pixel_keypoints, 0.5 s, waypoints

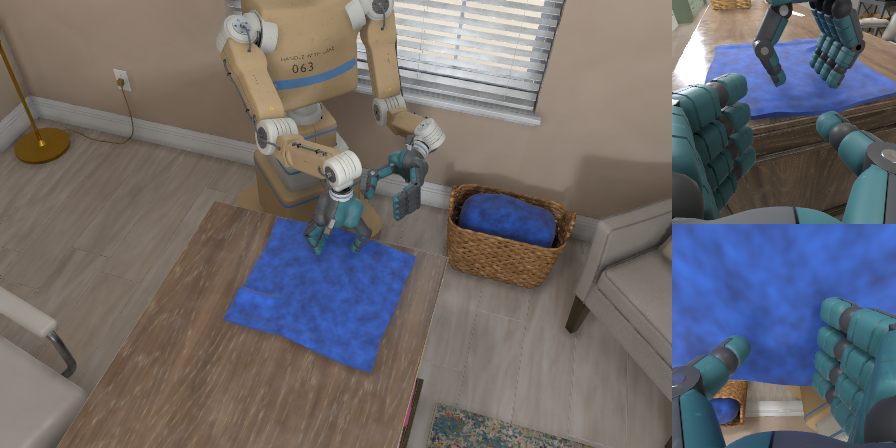R 7 45 1749, -3 68 74, -95 -25 19, 67, tips 0 -48 180, 43 45 183, 14 45 183, -14 45 183, -43 45 183. L 140 -72 1824, -54 74 -40, -84 -40 37, 67, tips 0 48 181, 43 -45 184, 14 -45 184, -14 -45 184, -43 -45 184. Camera 2145, 0 -68 -73

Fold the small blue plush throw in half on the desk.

R503485515519535514486522515t500499500i500501500m500501500r500501500l500501500 L569416500534451501562471499t500500500i500500500m500500500r500500500l500500500
